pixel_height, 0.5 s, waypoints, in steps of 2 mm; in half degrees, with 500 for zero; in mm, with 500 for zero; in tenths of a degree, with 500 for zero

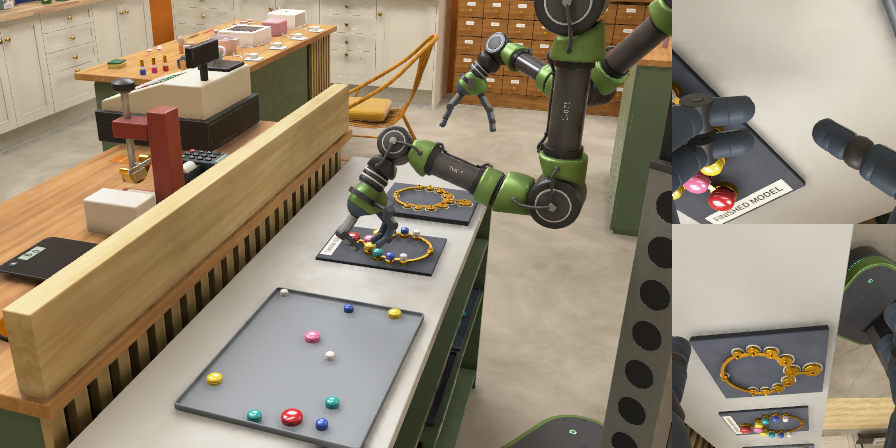R 391 616 2105, -8 97 -25, 95 0 -32, 126, tips 0 -75 146, 12 74 147, -12 74 147. L 67 703 1446, 0 100 1, -87 1 -50, 35, tips 0 26 130, 12 -26 131, -12 -26 130. Base. Camera 1608, 0 41 91, 100 0 0

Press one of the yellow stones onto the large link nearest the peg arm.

R467124496 L305278459499477501499t500500500i500501500m500500500 B500500500
